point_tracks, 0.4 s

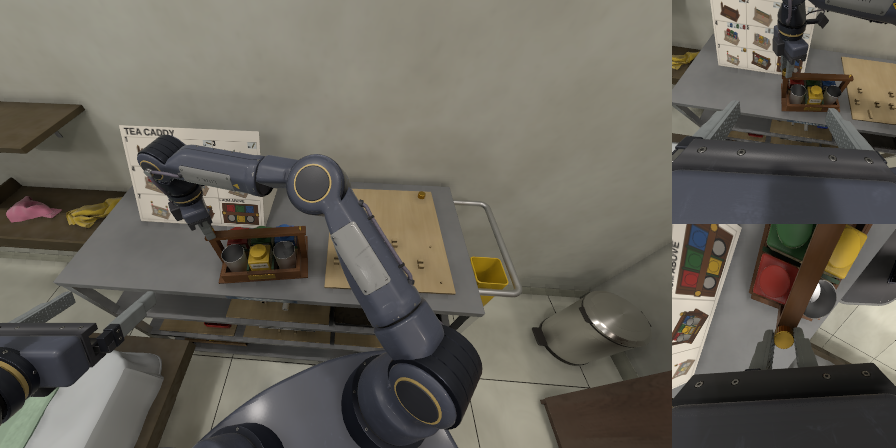R -325 17 682, 0 64 77, 51 67 -55, 24. L -333 112 385, 0 -32 95, 100 0 0, 110. Base. Camera 691, 0 -63 -77
0: (187.6, 195.9, 0.590)
1: (205.4, 223.7, 0.695)
2: (209.7, 235.5, 0.670)
10: (8.1, 370.9, 0.272)
11: (149.5, 300.6, 0.386)
12: (59.0, 300.9, 0.385)
base: (0.000, 0.000, 0.000)

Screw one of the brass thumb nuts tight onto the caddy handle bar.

0: (187.3, 195.7, 0.589)
1: (207.9, 220.7, 0.700)
2: (206.7, 238.5, 0.663)
10: (8.1, 371.1, 0.272)
11: (149.5, 300.7, 0.386)
12: (58.9, 300.9, 0.385)
